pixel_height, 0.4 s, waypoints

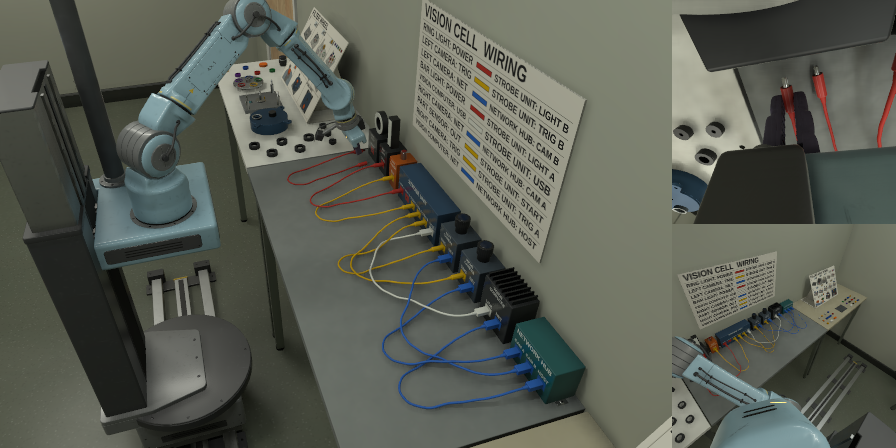R 51 823 1462, 28 95 10, 33 0 -94, 10. Base. Camera 863, -1 61 80, 100 1 0

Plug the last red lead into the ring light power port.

R360147042500505500490
